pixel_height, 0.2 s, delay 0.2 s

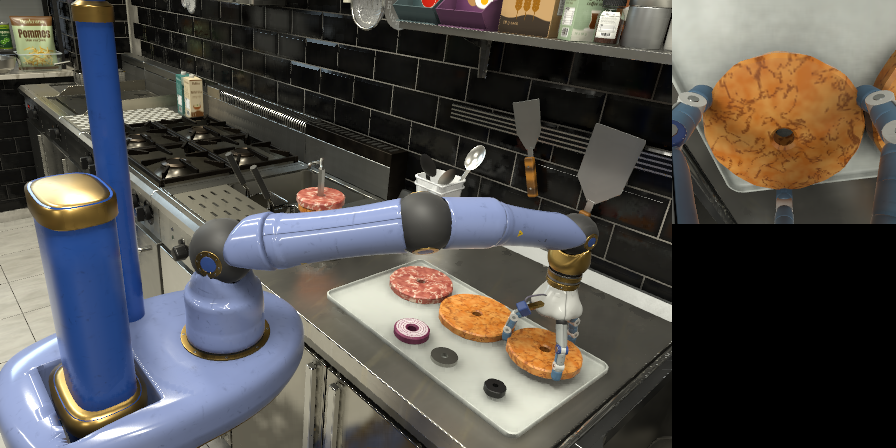R 449 634 855, 0 100 0, 5 0 100, 132, tips 0 -74 148, 64 36 147, -65 38 148. Base. Camera 673, 2 41 91, 100 -6 0

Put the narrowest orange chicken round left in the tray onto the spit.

R513310087500490499485t500536501i452472497m548473499 B500500500
